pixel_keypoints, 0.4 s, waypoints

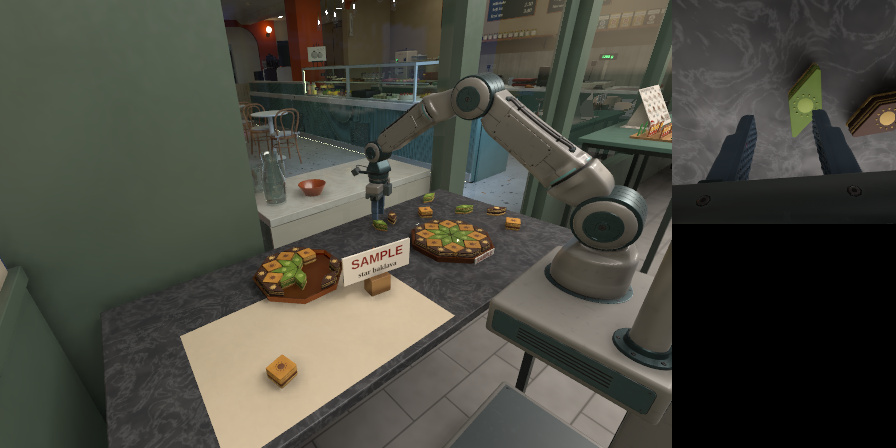R 149 -37 1156, 5 90 44, 48 -41 78, 44. Base. Camera 1415, -6 -90 -44

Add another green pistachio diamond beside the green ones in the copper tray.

R544436514540489515547478514 B500500500
